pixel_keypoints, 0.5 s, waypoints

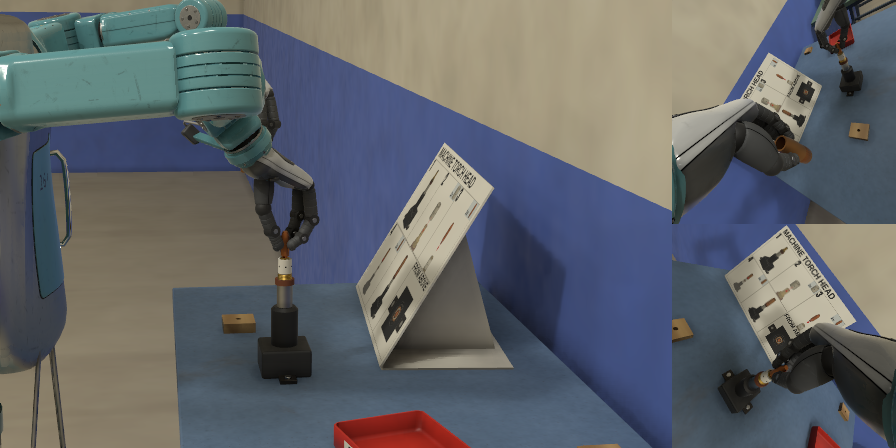R -72 23 1541, -2 98 21, 86 -9 49, 2, tips 14 39 124, 24 56 125, 6 56 124. L -143 -138 1845, -1 98 22, -87 -12 48, 18, tips 15 -30 124, 25 -63 125, 7 -63 123. Base. Camera 545, 2 -98 -22

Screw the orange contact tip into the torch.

R450394501444522507455524494t502513495i499495498m500496499 L412265500407374498419374502t503473490i497513496m499513493 B500500500
